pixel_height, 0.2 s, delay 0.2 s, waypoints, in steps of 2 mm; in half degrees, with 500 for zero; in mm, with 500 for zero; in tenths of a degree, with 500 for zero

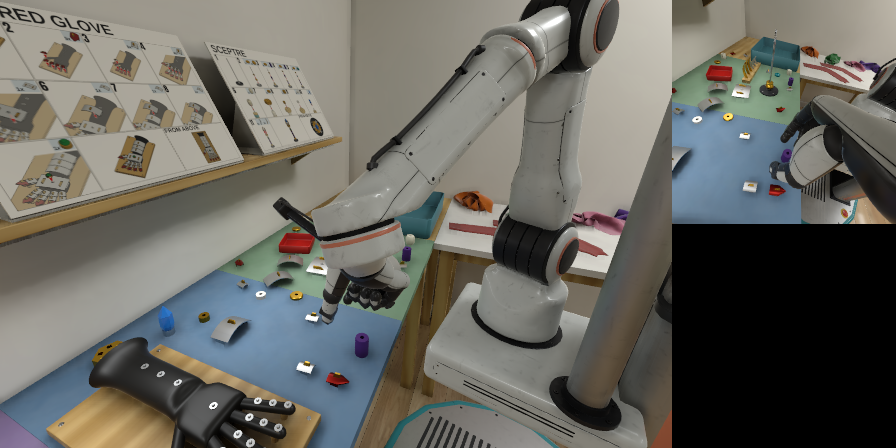R 7 358 488, -31 92 23, 59 0 81, 25, tips 21 34 176, 22 99 178, 9 62 105, -14 57 94, -30 56 85. Base. Camera 1281, 0 37 93, 100 0 0

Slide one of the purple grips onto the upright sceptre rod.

R345309455500500500499t500500501i500500500m500500500r500499500l500500500 B500500500
